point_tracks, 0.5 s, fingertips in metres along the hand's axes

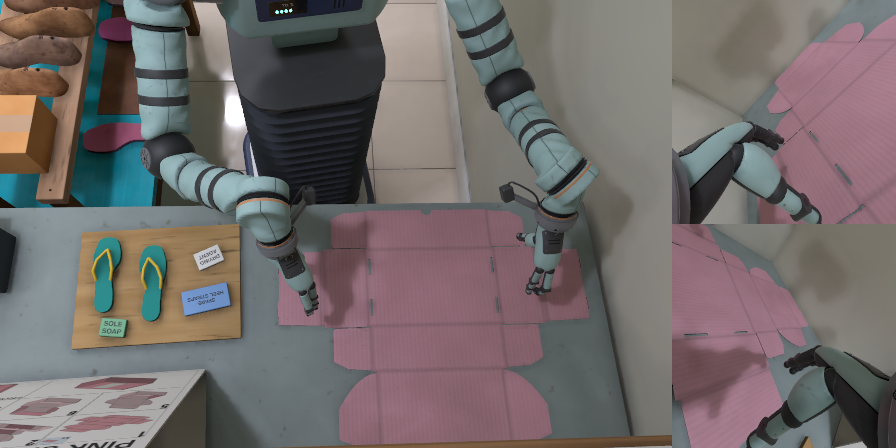R -63 101 916, -7 29 95, 45 86 -23, 81, tips 13 -10 103, 18 89 104, 3 89 105. L 344 70 948, -5 28 96, -11 -96 27, 81, tips 13 10 103, 18 -89 104, 3 -90 105. Base. Camera 981, 4 -34 -94
0: (299.0, 265.9, 0.802)
1: (286.3, 255.5, 0.928)
2: (311.7, 306.7, 0.905)
3 thumb: (0.013, -0.010, 0.103)
4 index: (0.018, 0.089, 0.104)
5 middle: (0.003, 0.089, 0.105)
10: (555.6, 246.3, 0.833)
11: (519.8, 235.1, 0.962)
12: (531.7, 289.6, 0.935)
13 thumb: (0.013, 0.010, 0.103)
14 index: (0.018, -0.089, 0.104)
15 middle: (0.003, -0.090, 0.105)
base: (0.000, 0.000, 0.000)

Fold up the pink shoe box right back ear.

0: (311.0, 286.8, 0.792)
1: (293.4, 274.2, 0.917)
2: (324.7, 323.4, 0.897)
10: (598.6, 274.2, 0.818)
11: (556.8, 258.8, 0.947)
12: (568.9, 315.0, 0.920)
